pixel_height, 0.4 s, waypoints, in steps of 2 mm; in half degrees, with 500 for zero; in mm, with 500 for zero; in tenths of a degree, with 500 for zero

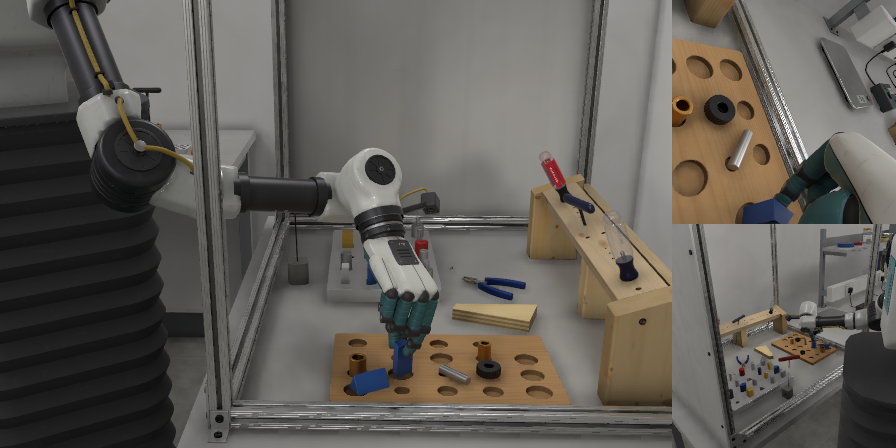R 84 475 922, -15 98 -10, 55 0 -83, 3, tips 15 34 125, 16 60 126, 6 44 66, -10 41 57, -21 40 53. Base. Camera 1315, 0 32 95, 100 1 0

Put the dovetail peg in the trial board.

R402309443500492500497t502515495i502485495m500500497r499501499l500500500 B500500500
